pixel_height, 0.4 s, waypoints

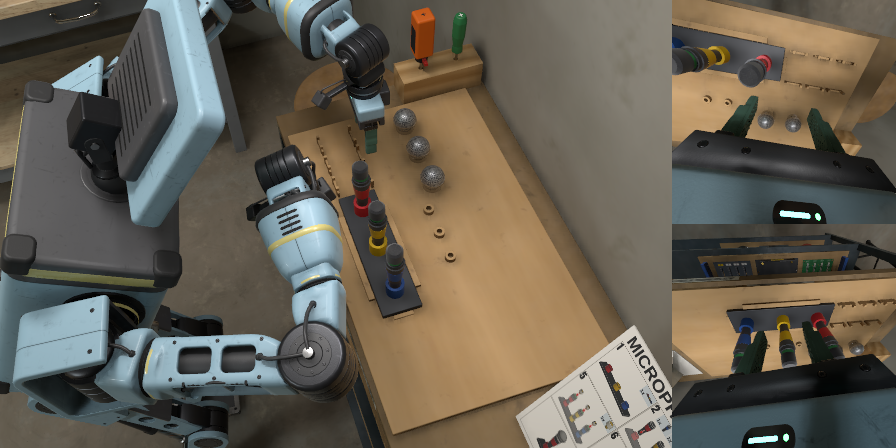R -89 1110 750, 25 95 17, -48 -4 88, 50. L -13 1090 945, 0 100 0, -24 0 97, 70. Base. Camera 1291, -5 83 56, 100 6 0

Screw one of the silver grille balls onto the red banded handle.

R322215152523485468500 L420136172500486499500 B500500500
